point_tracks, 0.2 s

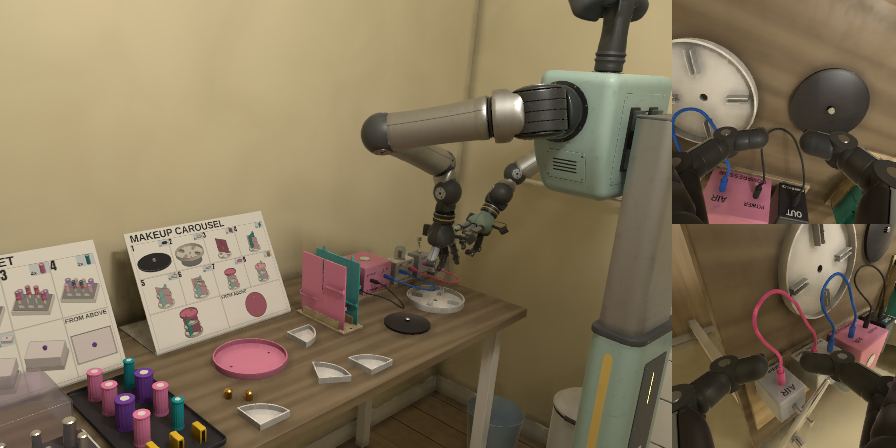R 417 90 1966, -56 82 -15, -49 -47 -74, 23, tips 0 -21 128, 23 102 130, 0 19 131, -23 102 129. L 281 137 1695, -8 96 28, -50 20 -84, 22, tips 0 21 129, 23 -103 129, 0 -19 130, -23 -102 129. Base. Camera 1492, 6 -96 -27
0: (482.5, 220.5, 1.984)
1: (465.4, 253.4, 1.981)
2: (461.1, 247.7, 1.950)
3: (0.000, -0.021, 0.128)
4: (0.023, 0.102, 0.130)
5: (0.000, 0.019, 0.131)
6: (-0.023, 0.102, 0.129)
10: (441.0, 230.9, 1.661)
11: (432.6, 273.8, 1.677)
12: (438.1, 269.7, 1.713)
13: (0.000, 0.021, 0.129)
14: (0.023, -0.103, 0.129)
15: (0.000, -0.019, 0.130)
16: (-0.023, -0.102, 0.129)
base: (0.000, 0.000, 0.000)

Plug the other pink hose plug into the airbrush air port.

0: (484.8, 214.7, 1.959)
1: (472.2, 250.2, 1.967)
2: (466.7, 246.2, 1.935)
3: (0.000, -0.021, 0.129)
4: (0.023, 0.102, 0.129)
5: (0.000, 0.020, 0.131)
6: (-0.023, 0.103, 0.130)
10: (440.8, 231.0, 1.661)
11: (432.4, 273.8, 1.677)
12: (437.9, 269.7, 1.713)
13: (0.000, 0.022, 0.130)
